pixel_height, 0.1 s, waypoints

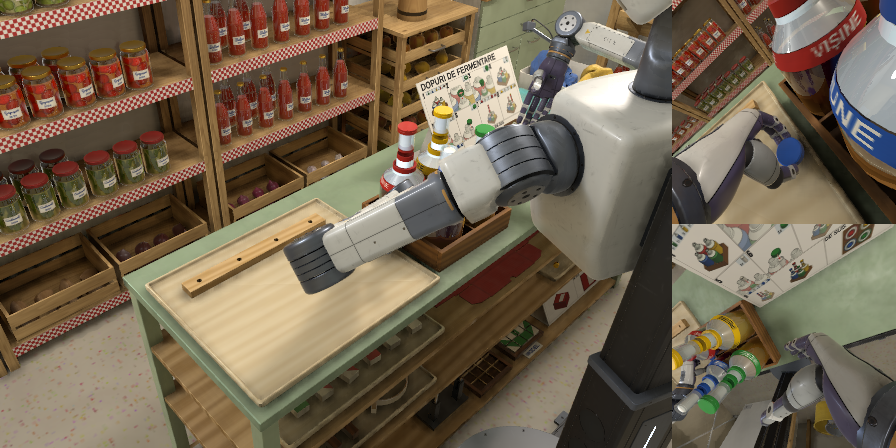R 489 693 1408, -48 33 -81, -1 92 39, 96, tips 15 -12 123, 21 106 124, 4 106 125, -13 107 122, -28 104 102. L 111 922 1139, 6 100 4, 56 0 -83, 38, tips 15 -19 124, 24 -73 126, 6 -71 125, -10 -41 58, -21 -39 53. Base. Camera 963, 0 61 80, 100 0 0

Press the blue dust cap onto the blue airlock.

R527105269 L382213125501501500484t503474493i498516496m500512496r500500498l500499499 B500500500
